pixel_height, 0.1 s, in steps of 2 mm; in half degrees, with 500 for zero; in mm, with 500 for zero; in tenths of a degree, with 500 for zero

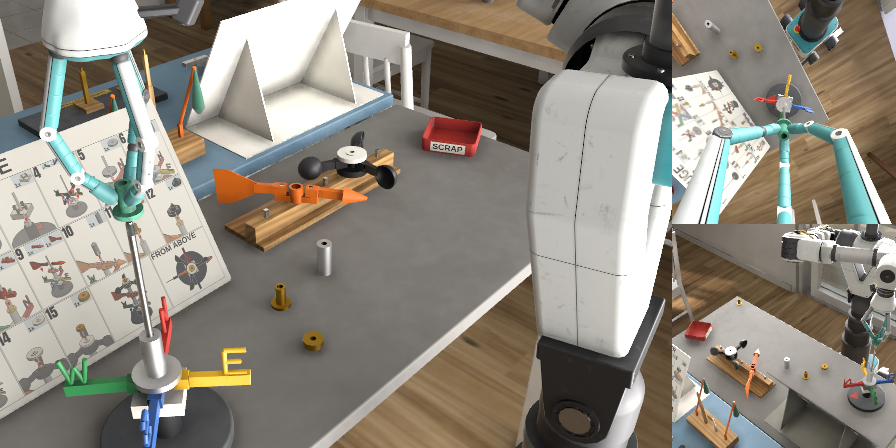R -205 371 617, 0 100 0, -22 0 -97, 10, tips 0 -12 198, 10 6 199, -9 6 199. Base. Camera 1462, 0 55 83, 100 0 0

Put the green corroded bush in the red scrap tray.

R123188546500500500490t500512496i485490493m516489493 B500500500
